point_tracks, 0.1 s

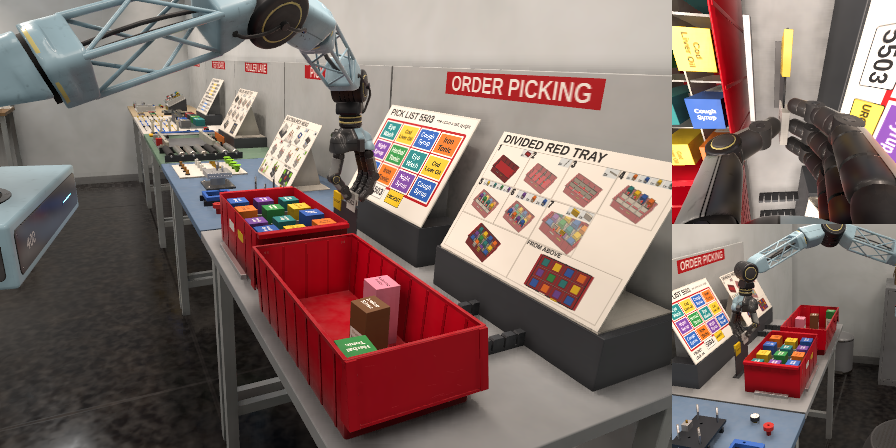R 45 -88 1332, 4 94 34, 91 -18 38, 7, tips 0 -16 176, 30 13 178, 0 14 178, -30 13 178. Base. Camera 508, 2 -95 -31
0: (350.2, 146.9, 1.291)
1: (347.0, 191.4, 1.327)
2: (355.9, 189.9, 1.337)
3: (0.000, -0.016, 0.176)
4: (0.030, 0.013, 0.178)
5: (0.000, 0.014, 0.178)
6: (-0.030, 0.013, 0.178)
base: (0.000, 0.000, 0.000)

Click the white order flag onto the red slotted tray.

0: (350.6, 138.4, 1.284)
1: (348.6, 183.3, 1.321)
2: (355.2, 182.2, 1.329)
3: (0.000, -0.012, 0.174)
4: (0.030, 0.012, 0.177)
5: (0.000, 0.012, 0.178)
6: (-0.030, 0.012, 0.177)
